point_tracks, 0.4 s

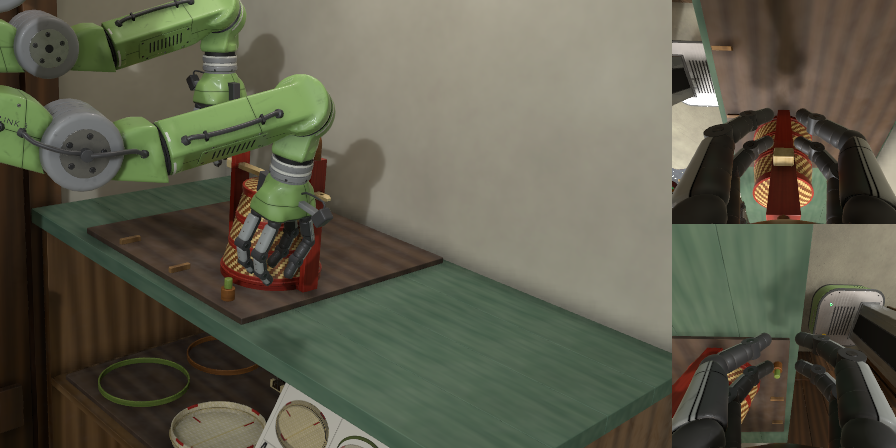R -96 64 1317, -21 88 43, -69 18 -70, 26, tips 18 -21 146, 18 21 146, -18 21 146, -18 -21 146. L -207 -124 1607, -2 96 28, 73 -17 67, 23, tips 19 20 147, 18 -19 147, -18 -20 147, -18 21 147. Base. Camera 1405, 8 -94 -33
0: (284.5, 193.6, 1.266)
1: (280.9, 263.1, 1.333)
2: (258.0, 269.7, 1.301)
3: (0.018, -0.021, 0.146)
4: (0.018, 0.021, 0.146)
5: (-0.018, 0.021, 0.146)
6: (-0.018, -0.021, 0.146)
10: (219.2, 87.3, 1.573)
11: (229.6, 152.7, 1.621)
12: (210.0, 155.6, 1.592)
13: (0.019, 0.020, 0.147)
14: (0.018, -0.019, 0.147)
15: (-0.018, -0.020, 0.147)
16: (-0.018, 0.021, 0.147)
base: (0.000, 0.000, 0.000)

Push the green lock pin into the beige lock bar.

0: (252.3, 192.0, 1.339)
1: (250.4, 257.7, 1.407)
2: (228.6, 264.4, 1.374)
3: (0.018, -0.021, 0.147)
4: (0.018, 0.021, 0.147)
10: (201.0, 72.6, 1.605)
11: (215.4, 136.7, 1.658)
12: (188.4, 140.3, 1.618)
13: (0.019, 0.028, 0.147)
14: (0.018, -0.028, 0.147)
15: (-0.018, -0.029, 0.147)
16: (-0.018, 0.028, 0.147)
